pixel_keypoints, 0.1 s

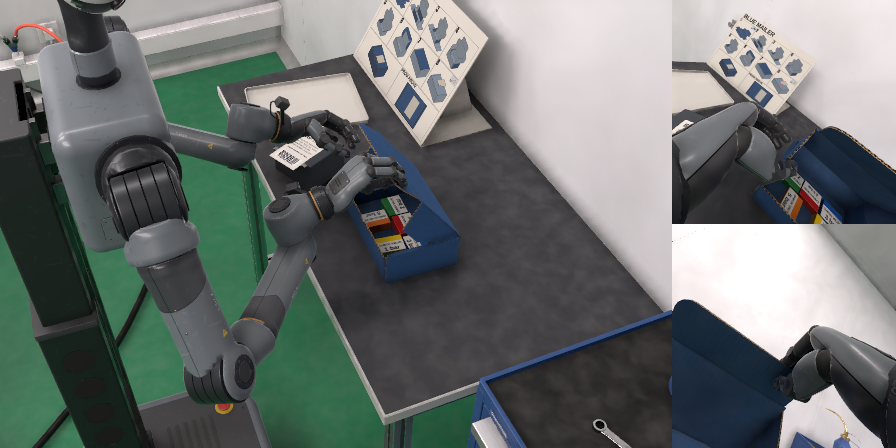R 109 -91 1562, 88 3 48, 34 -75 -57, 0, tips 17 35 123, 24 51 125, 6 52 123, -13 52 121. L 25 -163 1735, 82 57 5, -36 58 -73, 28, tips 16 -24 124, 25 -68 125, 6 -69 124, -13 -40 66. Base. Camera 1271, -2 -71 -70

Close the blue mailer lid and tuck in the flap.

R501420500554434501559418499t502521492i499488495m500499499r500497498 L467317503505382505514366500t501496500i500501500m500501500r500500500 B500500500
